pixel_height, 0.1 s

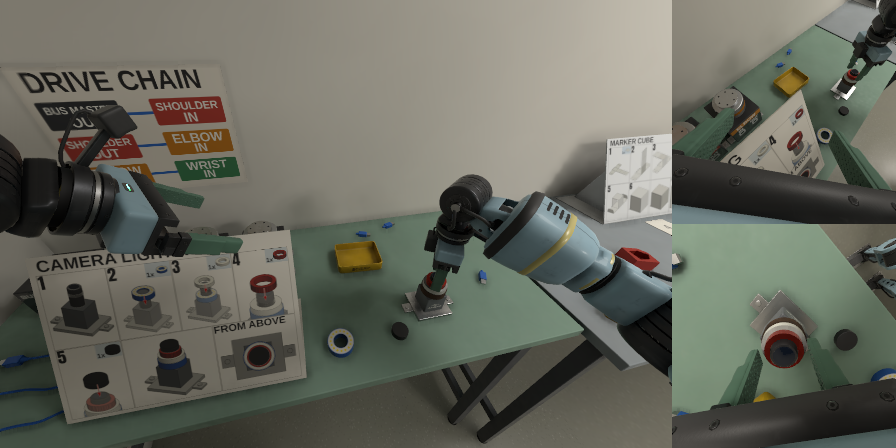R 234 438 381, 0 100 0, -38 0 -92, 53. L -181 212 287, 49 63 61, 69 14 -71, 110. Base. Camera 547, 0 60 80, 100 0 0

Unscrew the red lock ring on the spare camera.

R436275109500500500479 L210220336 B500500500
